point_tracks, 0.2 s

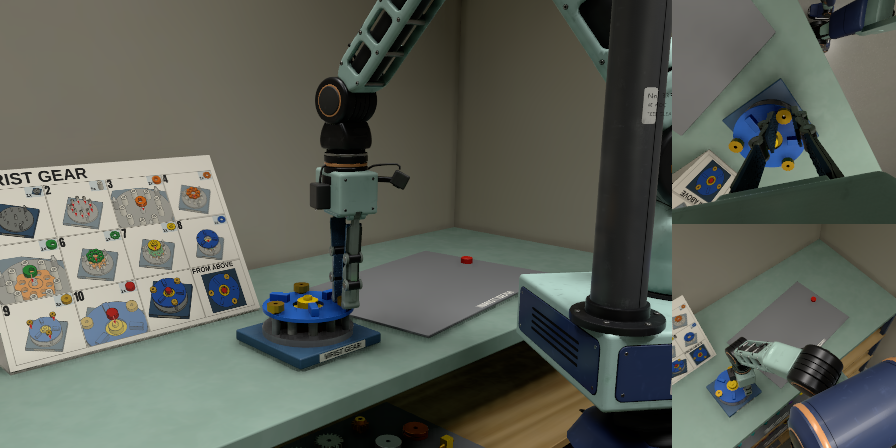R 14 100 1023, 0 98 19, 39 17 -91, 24. Base. Camera 386, 0 -98 -19
0: (344.7, 210.9, 1.001)
1: (338.6, 286.2, 1.043)
2: (350.5, 294.0, 1.003)
base: (0.000, 0.000, 0.000)

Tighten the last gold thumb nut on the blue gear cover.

0: (345.0, 211.5, 1.001)
1: (343.5, 286.7, 1.044)
2: (345.4, 294.4, 1.005)
